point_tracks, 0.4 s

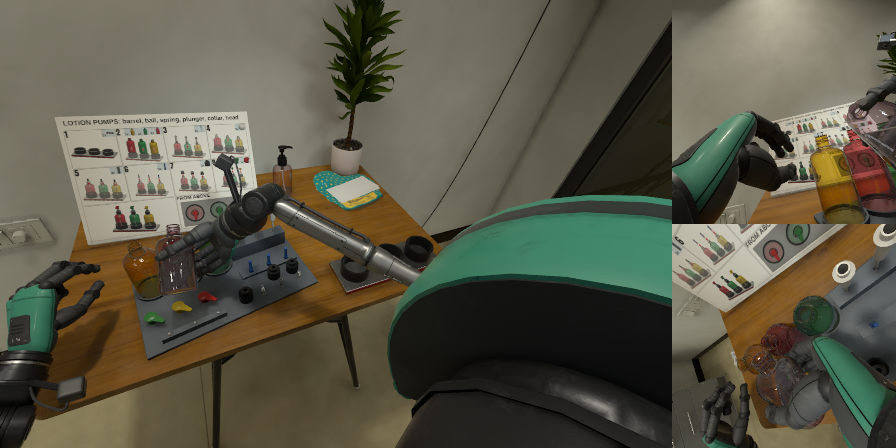R -309 63 559, -85 48 -23, -15 21 97, 51, tips 14 10 124, 21 75 125, 4 77 125, -12 79 122, -28 75 109. L -433 97 527, 5 -32 95, 23 93 30, 15, tips 15 -32 125, 24 -62 126, 6 -62 125, -10 -40 66, -22 -39 59. Base. Head -49 35. Camera 1312, 9 -77 -63
0: (230.2, 225.7, 0.587)
1: (163.1, 254.3, 0.525)
2: (177.8, 258.1, 0.593)
3: (0.014, 0.010, 0.124)
4: (0.021, 0.075, 0.125)
5: (0.004, 0.077, 0.125)
6: (-0.012, 0.079, 0.122)
7: (-0.028, 0.075, 0.109)
10: (19.6, 320.7, 0.414)
11: (95.8, 286.4, 0.532)
12: (86.4, 269.3, 0.522)
13: (0.015, -0.032, 0.125)
14: (0.024, -0.062, 0.126)
15: (0.006, -0.062, 0.125)
16: (-0.010, -0.040, 0.066)
17: (-0.022, -0.039, 0.059)
base: (0.000, 0.000, 0.000)
head: (-0.856, 0.611)

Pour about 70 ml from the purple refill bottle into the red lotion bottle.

0: (225.6, 222.6, 0.578)
1: (159.0, 252.6, 0.520)
2: (172.3, 258.7, 0.574)
3: (0.016, 0.041, 0.119)
4: (0.020, 0.058, 0.122)
5: (0.004, 0.067, 0.123)
6: (-0.012, 0.075, 0.121)
7: (-0.027, 0.073, 0.109)
10: (19.4, 320.7, 0.413)
11: (95.7, 286.4, 0.532)
12: (86.3, 269.3, 0.522)
15: (0.006, -0.062, 0.126)
17: (-0.021, -0.039, 0.059)
